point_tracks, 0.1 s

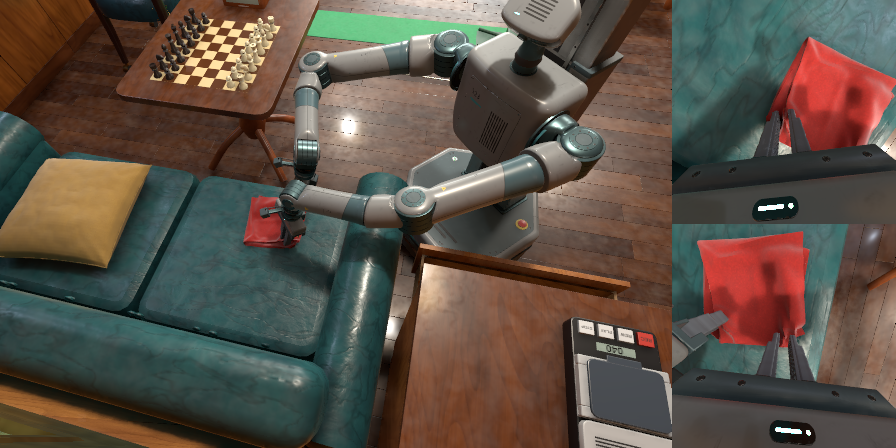R -125 -75 1328, -15 53 84, 23 -80 55, 17. L -172 51 1282, -21 51 83, -47 -80 37, 16. Camera 1604, -5 -49 -87
0: (302.2, 180.7, 1.228)
1: (298.1, 205.9, 1.318)
2: (301.1, 197.8, 1.338)
10: (288.5, 219.8, 1.182)
11: (282.4, 233.7, 1.289)
12: (286.9, 242.4, 1.275)

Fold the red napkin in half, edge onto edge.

0: (302.2, 180.8, 1.228)
1: (298.1, 205.9, 1.318)
2: (301.1, 197.8, 1.338)
10: (288.3, 219.9, 1.182)
11: (282.1, 233.6, 1.289)
12: (286.8, 242.7, 1.275)
